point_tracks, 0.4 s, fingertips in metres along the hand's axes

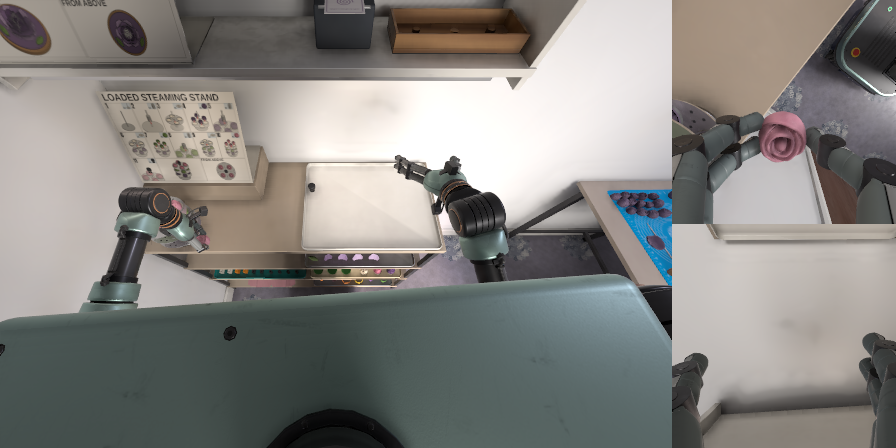R 238 -164 590, -6 -63 78, -100 6 -3, 126, tips 0 -75 146, 12 74 147, -12 74 147. L -432 53 722, 0 44 90, 58 73 -36, 33, tips 0 25 145, 12 -25 146, -12 -25 146. Base. Camera 1658, 0 -44 -90
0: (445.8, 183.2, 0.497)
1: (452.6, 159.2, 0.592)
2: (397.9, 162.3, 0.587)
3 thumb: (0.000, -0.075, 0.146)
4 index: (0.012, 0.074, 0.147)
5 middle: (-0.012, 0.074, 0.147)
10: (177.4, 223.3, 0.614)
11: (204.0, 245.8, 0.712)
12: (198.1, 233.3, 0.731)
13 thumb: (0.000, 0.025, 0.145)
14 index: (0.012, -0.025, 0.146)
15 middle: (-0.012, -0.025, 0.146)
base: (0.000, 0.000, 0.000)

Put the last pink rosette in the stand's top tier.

0: (446.4, 183.1, 0.497)
1: (453.0, 159.2, 0.593)
2: (398.4, 162.3, 0.588)
10: (178.0, 223.0, 0.613)
11: (203.5, 243.8, 0.715)
12: (199.1, 234.8, 0.728)
13 thumb: (0.000, 0.016, 0.142)
14 index: (0.012, -0.018, 0.144)
15 middle: (-0.012, -0.017, 0.144)
base: (-0.009, 0.021, 0.057)
